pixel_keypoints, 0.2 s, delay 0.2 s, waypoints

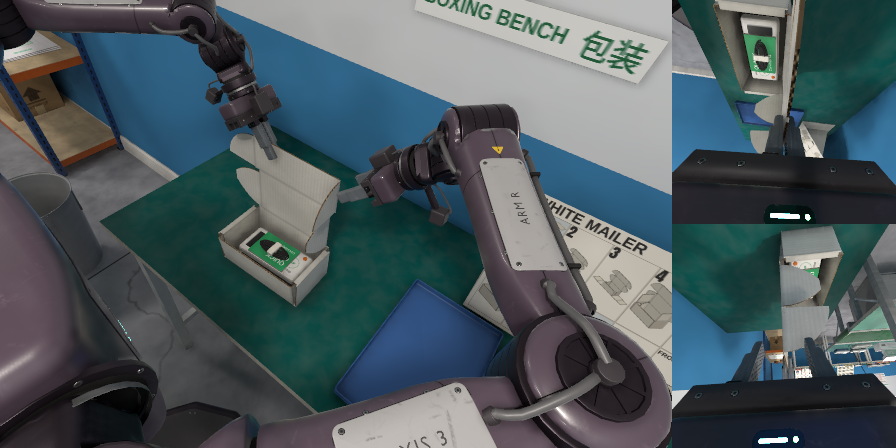R 33 -67 666, -65 14 75, -57 56 -60, 52. L -130 -147 748, 38 84 40, 57 -55 61, 2. Base. Camera 732, 9 -67 -74

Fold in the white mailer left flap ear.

R532377511502404514480432515 L409306500439390497433395502 B500500500
